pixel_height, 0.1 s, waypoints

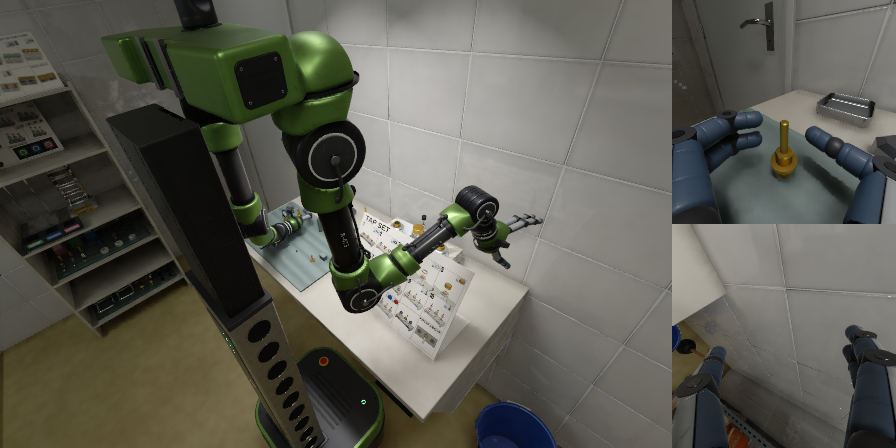R 431 644 664, 82 50 26, 43 -86 28, 126, tips 0 -75 146, 12 74 147, -12 74 147. L -287 879 1269, 12 7 99, 99 8 -13, 41, tips 0 30 129, 12 -29 131, -12 -29 131. Base. Camera 939, -7 61 79, 99 12 0

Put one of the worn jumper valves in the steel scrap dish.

R519242294t500500500i500500500m500500500 L296203100500500500500t500500500i500501500m500500500 B500500500
